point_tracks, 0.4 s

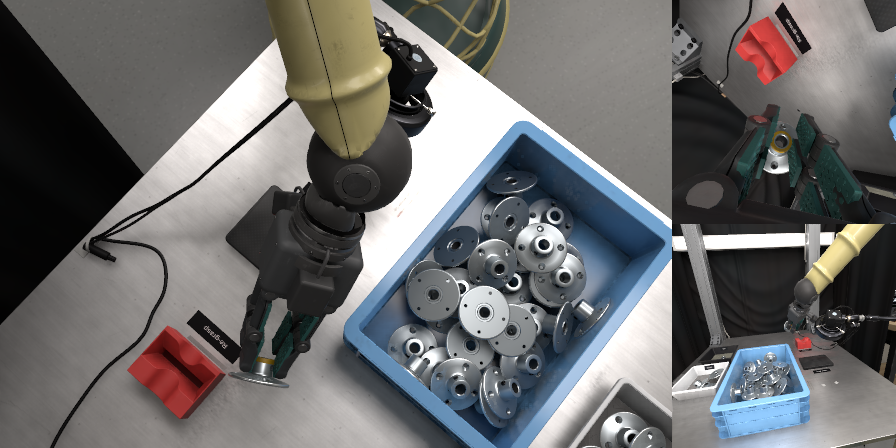R -68 120 733, -38 75 54, 92 25 30, 22. Camera 1697, 0 -24 -97
0: (310.1, 256.1, 0.668)
1: (246.3, 339.2, 0.727)
2: (286.1, 347.8, 0.739)

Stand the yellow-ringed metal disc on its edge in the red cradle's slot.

0: (263.3, 265.7, 0.714)
1: (203.6, 332.0, 0.780)
2: (228.0, 350.1, 0.778)
